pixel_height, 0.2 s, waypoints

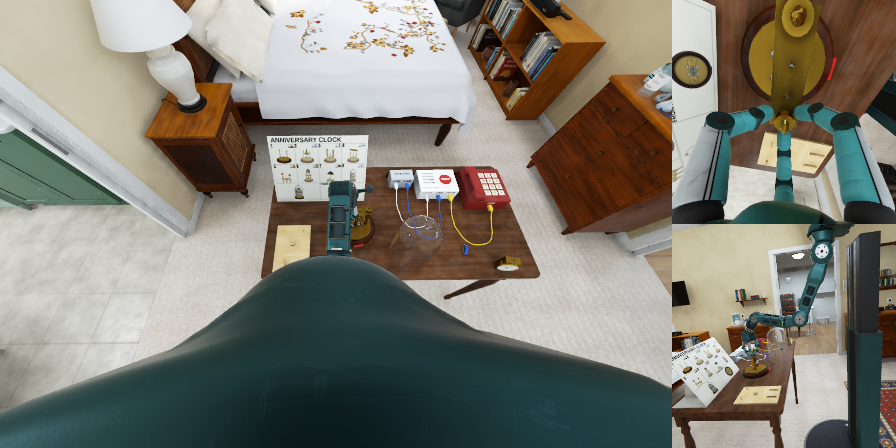R 33 762 452, 1 100 1, -25 1 -97, 30, tips 0 -23 152, 20 12 152, -20 11 152. Base. Head -3 62. Camera 917, 0 89 46, 100 0 0

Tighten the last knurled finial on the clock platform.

R343211155500501500501t500501500i499499500m500500500 B500500500
